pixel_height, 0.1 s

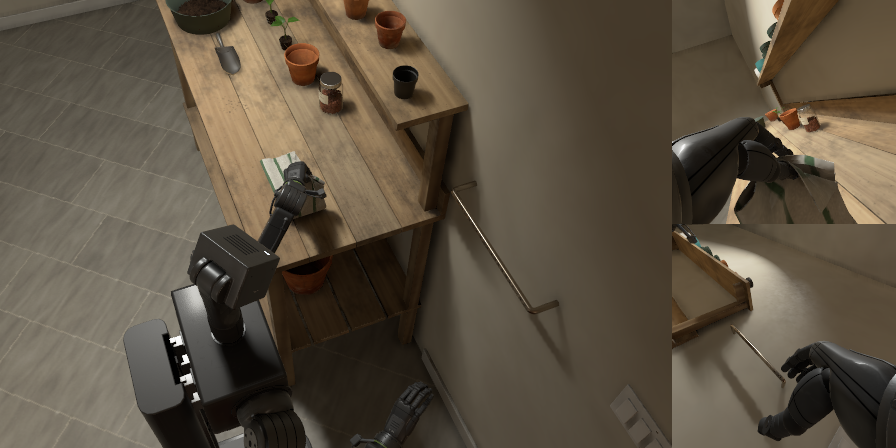R 186 1475 610, 66 42 62, 12 -87 47, 60, tips 12 3 104, 17 76 105, 3 76 105, -11 76 102, -23 74 92. L -85 1454 1271, 25 84 48, 19 44 -88, 0, tips 14 -34 106, 21 -42 106, 2 -39 106, -10 -38 102, -23 -75 92. Camera 1623, 0 80 60, 100 0 0

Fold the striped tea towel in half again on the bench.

R417398148500500500499t500500500i500499500m500499500r500499500l499502499 L299163168478500491501t501473489i495514494m502506496l500500500
